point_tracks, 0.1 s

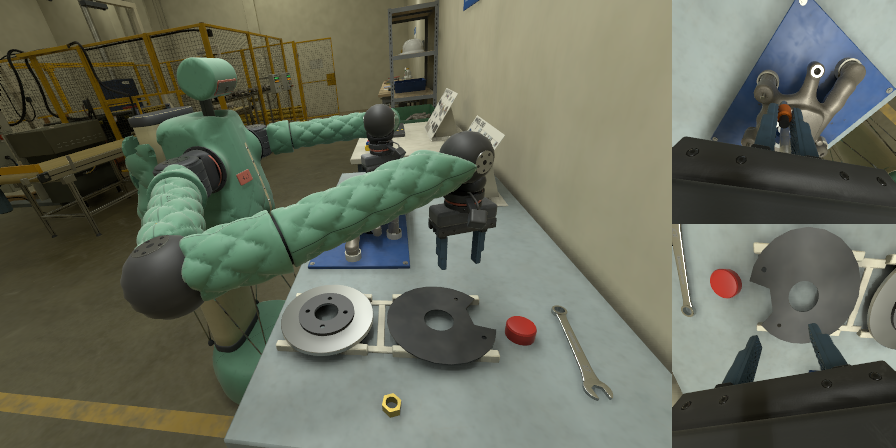R 248 71 611, 13 89 44, -98 17 -6, 60. L 145 -99 927, 12 88 45, -96 22 -17, 16. Base. Camera 535, -12 -88 -45
0: (461.5, 203.8, 0.557)
1: (477.0, 254.8, 0.613)
2: (439.1, 262.0, 0.608)
10: (380.2, 151.8, 0.872)
11: (376.8, 191.9, 0.924)
12: (387.9, 189.4, 0.930)
base: (0.000, 0.000, 0.000)

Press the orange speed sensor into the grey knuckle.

0: (461.5, 203.8, 0.557)
1: (477.0, 254.8, 0.613)
2: (439.1, 261.9, 0.608)
10: (374.7, 156.7, 0.840)
11: (374.1, 197.3, 0.893)
12: (380.5, 195.9, 0.896)
